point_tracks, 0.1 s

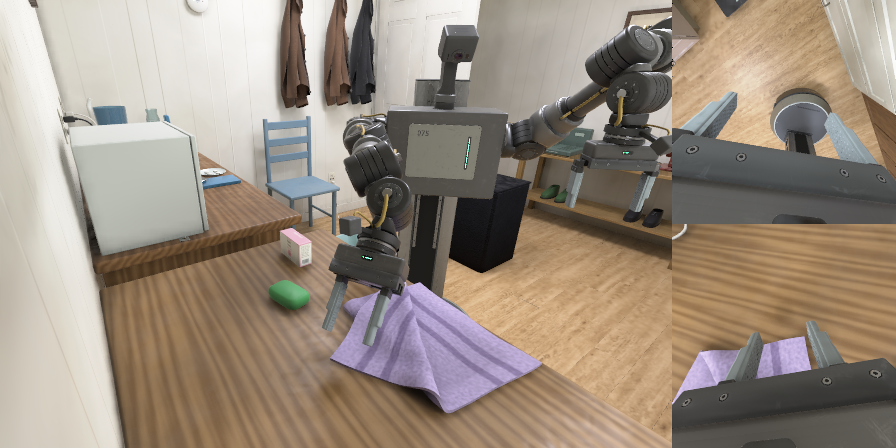R 19 156 524, -34 90 -28, -88 -20 44, 55. L 540 -43 718, -1 92 40, -99 -7 15, 110. Camera 1238, 1 -92 -40
0: (373.0, 253.8, 0.558)
1: (371.3, 337.2, 0.508)
2: (325.7, 320.6, 0.541)
10: (621.6, 142.1, 0.670)
11: (567.2, 199.8, 0.728)
12: (637.9, 204.0, 0.708)

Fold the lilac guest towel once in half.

0: (373.9, 266.7, 0.570)
1: (367.5, 347.3, 0.520)
2: (331.4, 333.9, 0.546)
10: (621.7, 142.1, 0.670)
11: (567.3, 199.9, 0.728)
12: (638.0, 204.1, 0.708)
